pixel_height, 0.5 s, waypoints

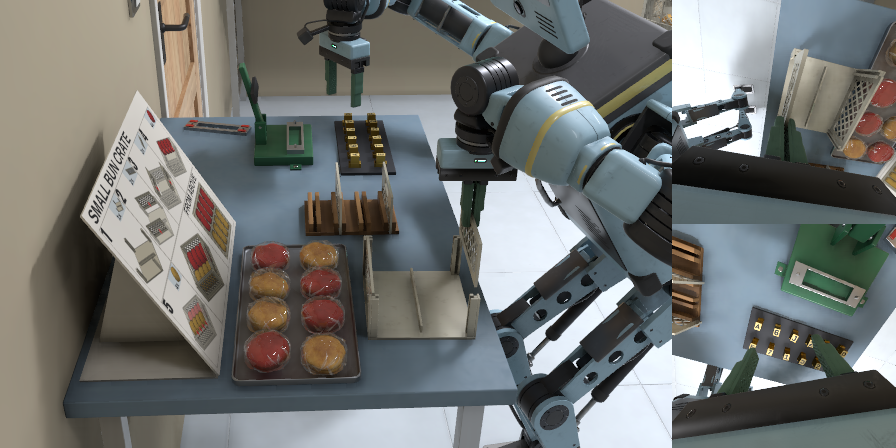R 21 609 1552, 0 100 0, -58 0 82, 75. L 208 601 1039, 0 100 0, -100 0 -1, 3. Base. Camera 756, 1 51 86, 100 -1 0

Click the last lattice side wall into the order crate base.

R343093147 L468229133500500500498 B500500500
